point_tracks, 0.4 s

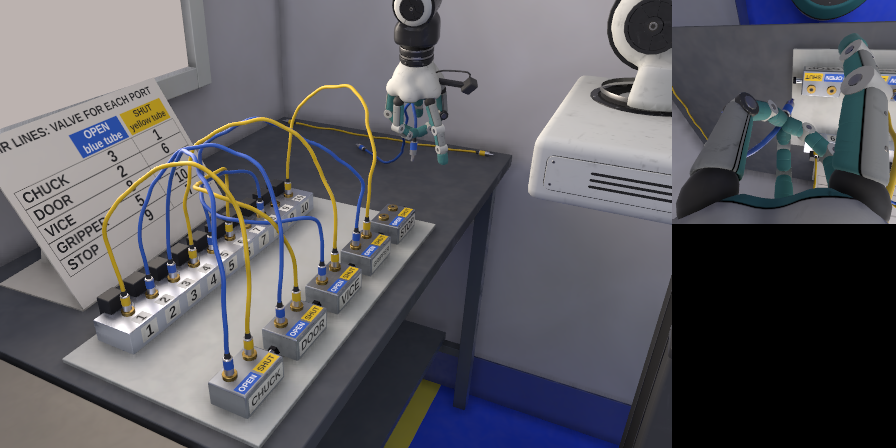R 150 -167 1133, 6 79 62, -99 13 -7, 0, tips 0 -7 134, 89 -29 145, 4 3 131, -6 8 134, -90 -29 145. Base. Camera 1442, -1 -88 -47
0: (415.2, 75.2, 1.060)
1: (419.3, 134.0, 1.134)
2: (408.9, 135.3, 1.133)
3: (0.000, -0.007, 0.134)
4: (0.089, -0.029, 0.145)
5: (0.004, 0.003, 0.131)
6: (-0.006, 0.008, 0.134)
7: (-0.090, -0.029, 0.145)
base: (0.000, 0.000, 0.000)

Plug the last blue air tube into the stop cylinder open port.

0: (390.4, 111.6, 1.036)
1: (396.8, 167.8, 1.114)
2: (385.2, 169.4, 1.113)
3: (0.000, 0.009, 0.117)
5: (-0.005, -0.007, 0.120)
6: (0.005, -0.007, 0.118)
7: (-0.089, -0.029, 0.145)
